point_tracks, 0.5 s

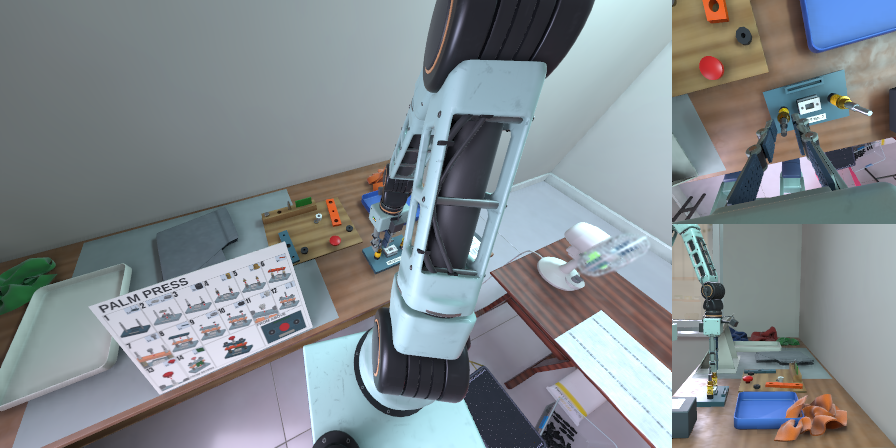R 150 67 751, 0 63 78, 92 -31 24, 28. Base. Camera 736, 0 -63 -78
0: (386.1, 220.1, 0.658)
1: (373.5, 245.2, 0.745)
2: (386.1, 240.5, 0.757)
base: (0.000, 0.000, 0.000)

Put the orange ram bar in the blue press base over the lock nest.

0: (388.1, 193.5, 0.593)
1: (374.0, 224.6, 0.681)
2: (387.8, 219.9, 0.692)
